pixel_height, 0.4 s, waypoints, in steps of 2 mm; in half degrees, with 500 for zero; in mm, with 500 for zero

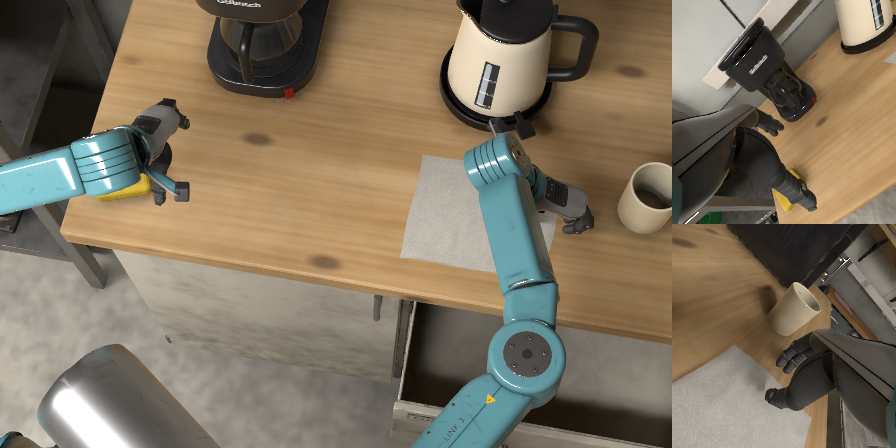R 292 1416 593, 1 100 0, 99 -1 -16, 36, tips 15 22 125, 24 72 126, 6 72 125. L -261 1252 622, 0 100 0, -19 0 -98, 96, tips 15 12 123, 21 -106 124, 4 -106 125. Camera 2344, -2 92 38, 100 2 0

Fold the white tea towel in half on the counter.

R549223458500500500500t500500500i500499500m500500500 L169158546
